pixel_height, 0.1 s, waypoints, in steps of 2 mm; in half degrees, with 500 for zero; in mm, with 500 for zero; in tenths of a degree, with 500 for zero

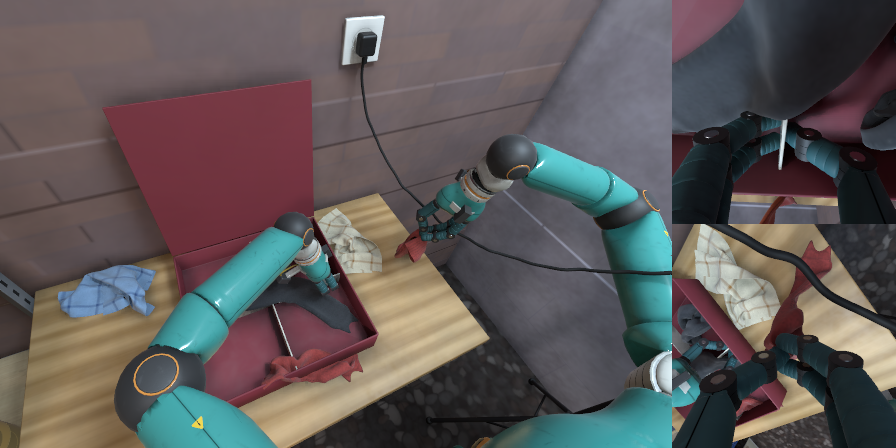R 238 524 446, -28 95 11, 93 30 -19, 0, tips 0 -3 145, 12 1 146, -12 0 145. L 33 679 408, 30 94 15, -44 0 90, 0, tips 0 6 143, 12 -7 145, -12 -8 145. Base. Camera 1447, 6 75 65, 100 -8 0

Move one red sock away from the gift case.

R420249448494491496500t500531477i500476484m500477485 L325280384501501499500t500474483i500522488m500522488 B499500500
